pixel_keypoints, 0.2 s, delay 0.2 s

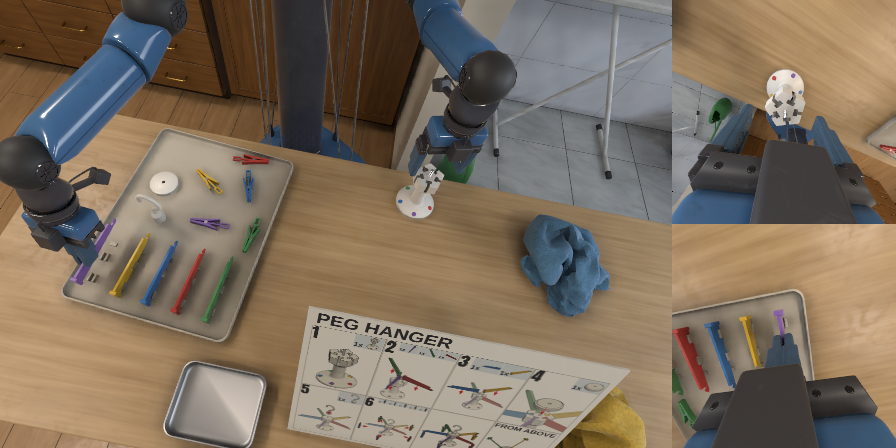R -461 59 679, -14 64 75, -96 -26 4, 4. L 201 -115 739, -9 44 89, -99 6 -13, 86. Camera 1556, 9 -44 -89

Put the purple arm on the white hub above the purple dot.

R224482500256548500246544500 L616368539
